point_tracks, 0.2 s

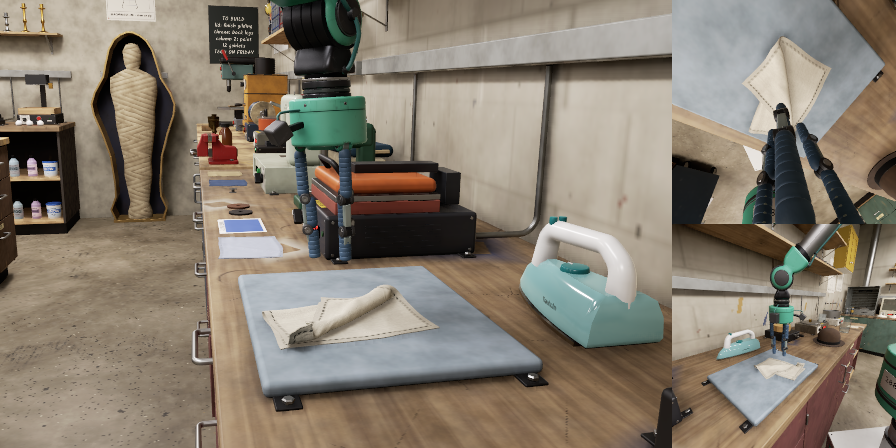R -1 30 851, 5 98 18, 100 -5 -3, 40. Camera 336, 1 -98 -21
0: (329.2, 157.0, 0.829)
1: (311.9, 246.4, 0.852)
2: (356.2, 244.3, 0.850)

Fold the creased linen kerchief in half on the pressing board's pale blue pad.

0: (323.2, 165.7, 0.887)
1: (317.2, 252.8, 0.881)
2: (359.3, 245.2, 0.881)
